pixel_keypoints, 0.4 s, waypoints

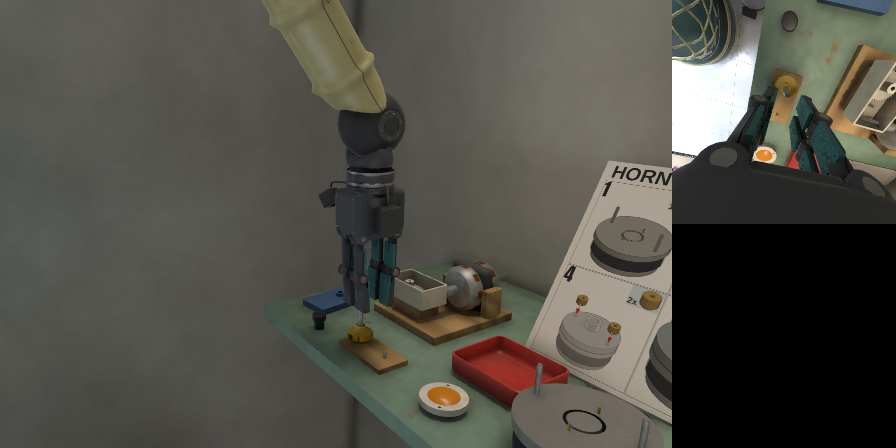R 45 95 720, 0 97 26, 85 -14 51, 28. Camera 367, 0 -97 -26

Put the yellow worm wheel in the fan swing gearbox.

R532493508516622507544610507
